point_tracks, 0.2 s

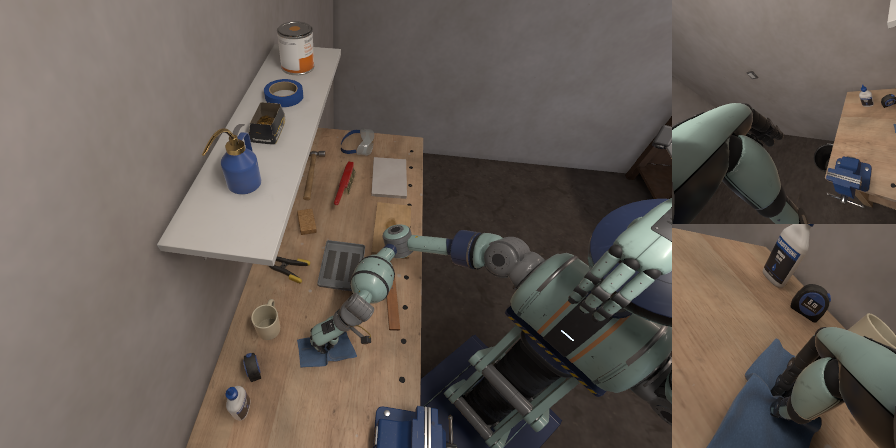R -35 386 1150, -1 65 76, -97 17 -16, 0, tips 14 35 126, 22 51 126, 4 50 126, -12 51 122. L 379 77 525, 0 64 77, 81 -45 38, 96, tips 15 12 123, 21 -106 124, 4 -106 125, -13 -107 122. Camera 1144, 0 -64 -76
0: (323.3, 330.9, 1.058)
1: (326.8, 346.7, 1.151)
2: (320.5, 348.2, 1.148)
3: (0.014, 0.035, 0.126)
4: (0.022, 0.051, 0.126)
5: (0.004, 0.050, 0.126)
6: (-0.012, 0.051, 0.122)
10: (659.2, 222.5, 0.434)
11: (623.6, 257.3, 0.547)
12: (579.7, 298.8, 0.503)
13: (0.015, 0.012, 0.123)
14: (0.021, -0.106, 0.124)
15: (0.004, -0.106, 0.125)
16: (-0.013, -0.107, 0.122)

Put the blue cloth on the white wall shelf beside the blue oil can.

0: (323.3, 331.6, 1.062)
1: (327.0, 347.2, 1.155)
2: (320.7, 348.7, 1.152)
3: (0.019, 0.073, 0.107)
4: (0.019, 0.028, 0.115)
5: (0.005, 0.038, 0.119)
6: (-0.012, 0.047, 0.122)
10: (657.8, 222.5, 0.434)
11: (622.4, 257.3, 0.548)
12: (578.4, 298.8, 0.504)
